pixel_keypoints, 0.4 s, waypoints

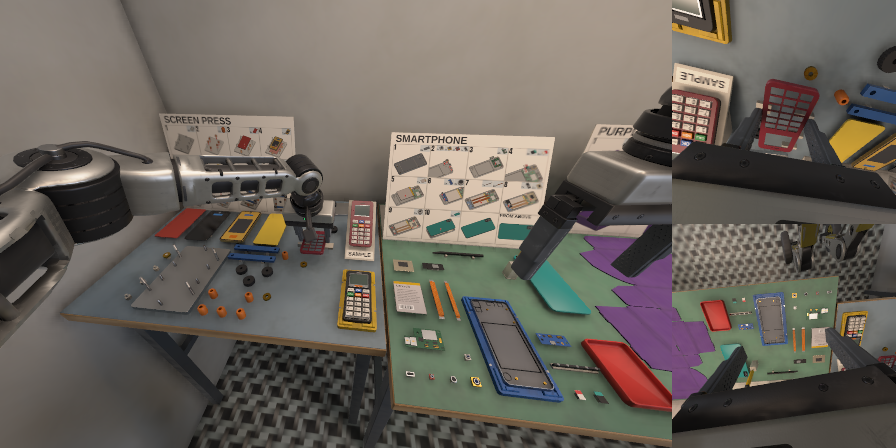R 269 46 249, 0 80 60, -100 2 -3, 110. L -56 33 587, 3 60 80, -99 -6 9, 60. Base. Camera 437, 0 -80 -60

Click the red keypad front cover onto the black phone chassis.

R838405501795558500682562501 L506525308492566341521570342 B500500500
